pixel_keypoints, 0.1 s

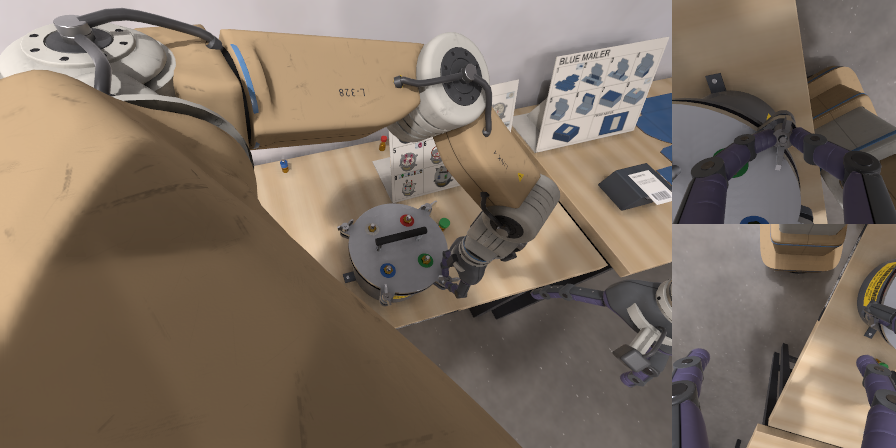R 368 163 433, 0 50 87, -57 -71 41, 126, tips 0 -74 146, 0 74 147. L 254 126 659, 1 50 87, 11 86 -50, 9, tips 0 12 145, 0 -13 145. Base. Head 55 60. Camera 800, 0 -50 -87

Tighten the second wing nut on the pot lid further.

R821633499 L629550500610587504609575496t500496499i500505499 B500500500
